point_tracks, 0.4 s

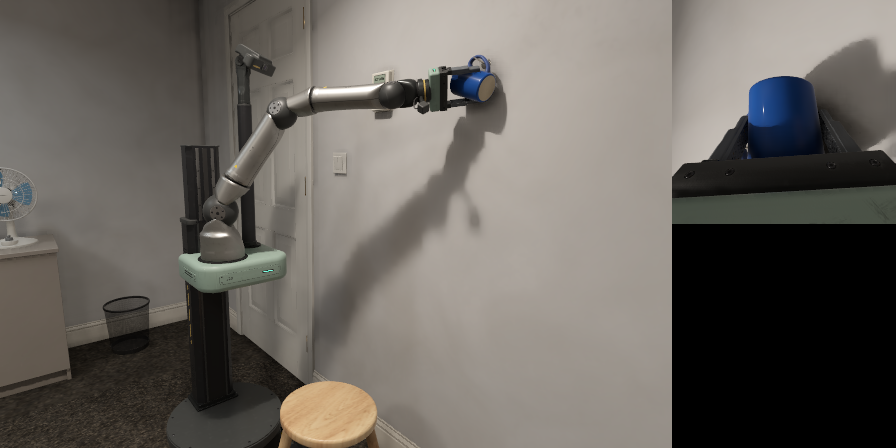R 380 -383 1101, 98 -7 -18, 17 74 65, 77. Base. Camera 1202, 0 -98 -17
0: (428.4, 89.7, 1.122)
1: (474.0, 66.5, 1.069)
2: (472.1, 100.7, 1.132)
base: (0.000, 0.000, 0.000)

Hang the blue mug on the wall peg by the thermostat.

0: (428.4, 89.6, 1.122)
1: (474.1, 63.9, 1.065)
2: (471.9, 103.1, 1.137)
